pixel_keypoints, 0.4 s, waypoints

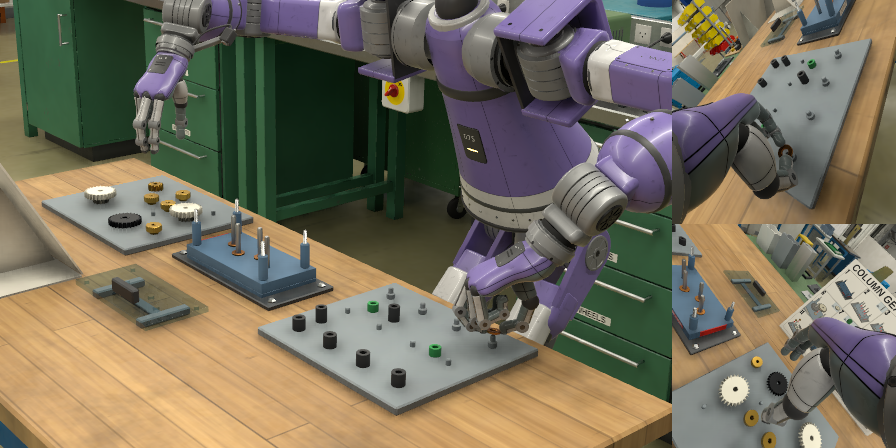R -284 -143 1869, -1 94 34, -42 31 -85, 77, tips 16 3 124, 24 94 125, 6 96 125, -10 41 66. L 202 145 1448, -1 94 35, 100 2 -1, 6, tips 18 -31 107, 19 -60 108, 7 -44 64, -10 -42 56. Base. Camera 662, 1 -94 -34

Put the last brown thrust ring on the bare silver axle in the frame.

R291327493308421492280442495t499503500i500493500m500492500r500500500 L645458494647590494632589494t500498498i501505498m500500500r500500500 B500500500
